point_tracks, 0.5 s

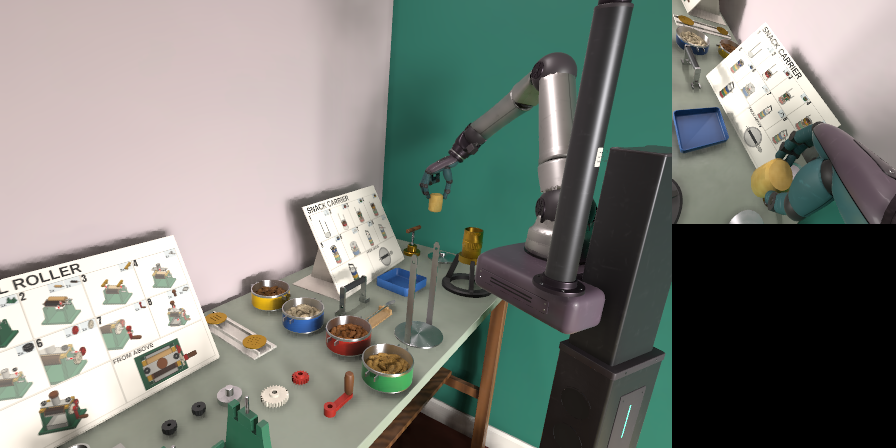R 339 -100 1407, -3 95 30, -99 -6 9, 39, tips 16 16 125, 24 70 126, 6 69 125, -10 42 56, -22 41 51. Base. Camera 582, 2 -95 -30
0: (437.9, 158.5, 1.370)
1: (443.1, 194.1, 1.404)
2: (425.6, 193.2, 1.409)
3: (0.016, 0.016, 0.125)
4: (0.024, 0.070, 0.126)
5: (0.006, 0.069, 0.125)
6: (-0.010, 0.042, 0.056)
7: (-0.022, 0.041, 0.051)
base: (0.000, 0.000, 0.000)

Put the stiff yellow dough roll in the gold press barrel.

0: (470.4, 163.3, 1.259)
1: (471.9, 201.2, 1.300)
2: (459.4, 201.7, 1.289)
3: (0.016, 0.026, 0.124)
4: (0.023, 0.066, 0.125)
5: (0.006, 0.063, 0.124)
7: (-0.022, 0.041, 0.052)
